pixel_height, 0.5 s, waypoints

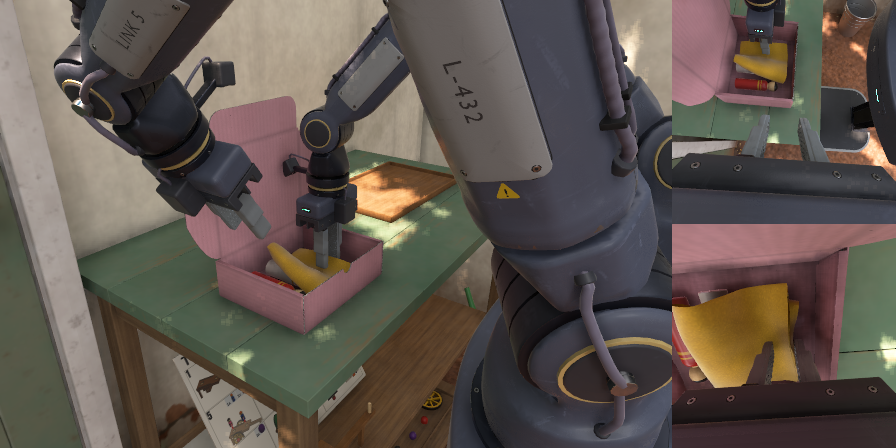R -12 398 743, 0 100 0, 58 0 82, 24. L -104 231 516, 33 82 47, 82 0 -58, 34. Base. Camera 427, 0 41 91, 100 0 0

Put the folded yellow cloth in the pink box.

R328215104500500500500 L245221196500500500500 B500500500
